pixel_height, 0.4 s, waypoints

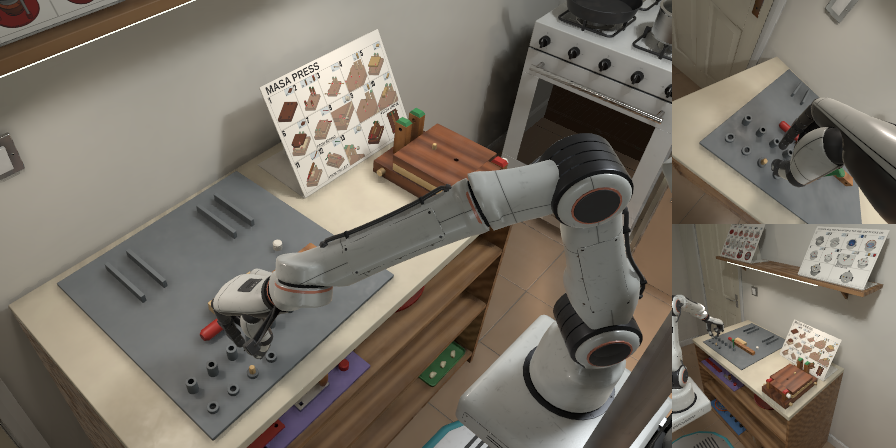R -157 963 647, 3 100 0, -81 2 58, 9, tips 21 45 177, 22 89 178, 9 62 105, -14 57 94, -30 56 85. Base. Camera 1070, 0 71 71, 100 -1 0

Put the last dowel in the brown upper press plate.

R247355073501500503499i499500500m500500500r500500500l500500499 B500500500
